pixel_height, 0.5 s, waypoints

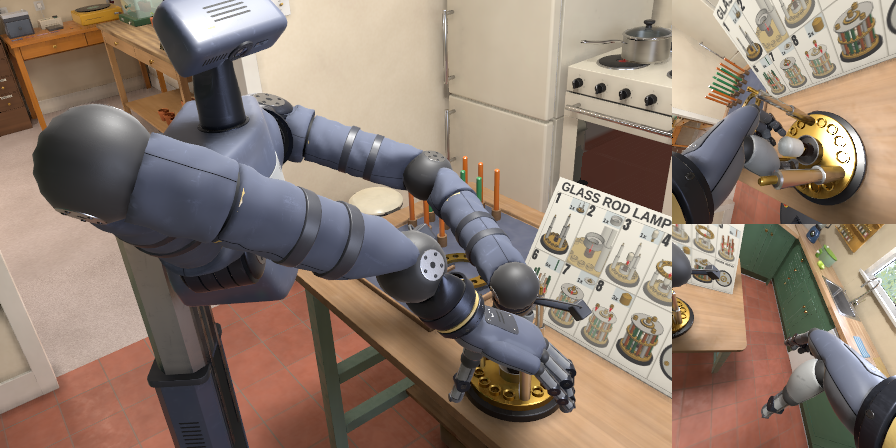R 142 551 541, 0 100 0, 100 0 -3, 96, tips 15 -12 123, 21 106 124, 4 106 125, -13 107 122, -28 104 102. L 245 781 890, -13 99 6, -42 0 -91, 27, tips 15 -18 124, 15 -76 125, 6 -43 74, -10 -40 66, -21 -39 59. Base. Camera 892, -5 49 87, 99 11 0

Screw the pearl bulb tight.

R506390340 L514339111500495500493t500495500i500505500m500500500r500500500l500500500 B500500500
